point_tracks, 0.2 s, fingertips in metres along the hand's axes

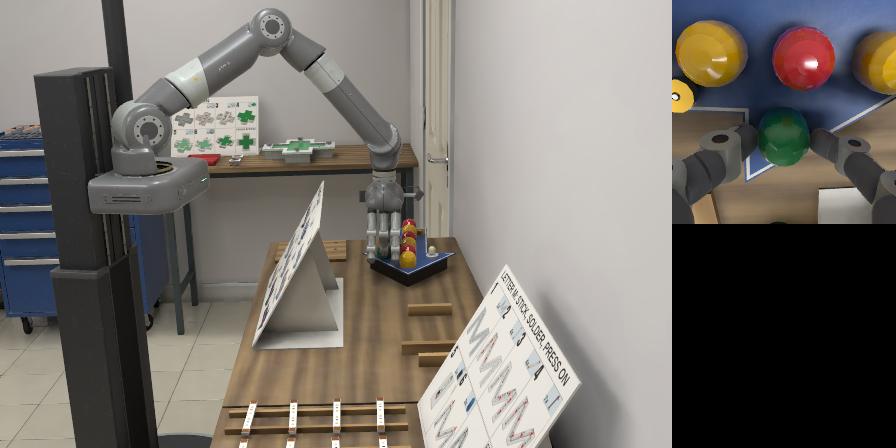R 129 58 2039, 3 97 25, -10 25 -96, 38, tips 0 -32 176, 30 95 176, 0 29 178, -30 104 173. Base. Camera 700, -3 -96 -28
0: (383.5, 200.8, 2.009)
1: (384.4, 242.1, 2.067)
2: (383.4, 248.2, 2.011)
3 thumb: (0.000, -0.032, 0.176)
4 index: (0.030, 0.095, 0.176)
5 middle: (0.000, 0.029, 0.178)
6 ring: (-0.030, 0.104, 0.173)
base: (0.000, 0.000, 0.000)

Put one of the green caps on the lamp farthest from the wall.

0: (383.6, 200.3, 2.008)
1: (384.6, 241.3, 2.069)
2: (383.5, 248.0, 2.008)
3 thumb: (0.000, -0.036, 0.176)
5 middle: (0.000, 0.032, 0.178)
6 ring: (-0.030, 0.106, 0.172)
